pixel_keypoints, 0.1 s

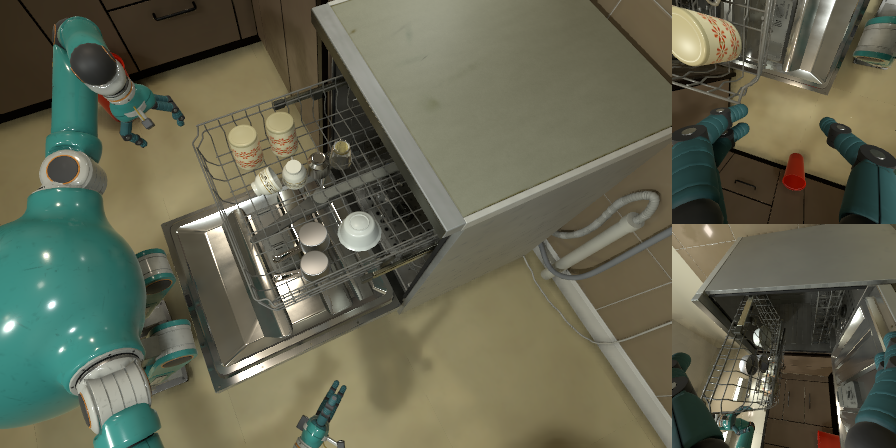R 10 401 1048, 50 -85 18, 6 25 97, 126, tips 0 -102 126, 12 102 129, -12 101 130. L -409 -218 987, 11 29 95, -80 60 -9, 79, tips 0 49 145, 12 -47 147, -12 -47 147. Camera 1540, 2 -40 -92

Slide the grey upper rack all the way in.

R478809500t500500500i500500500m500501499 L297322494303386491344351497i500500500m500500500
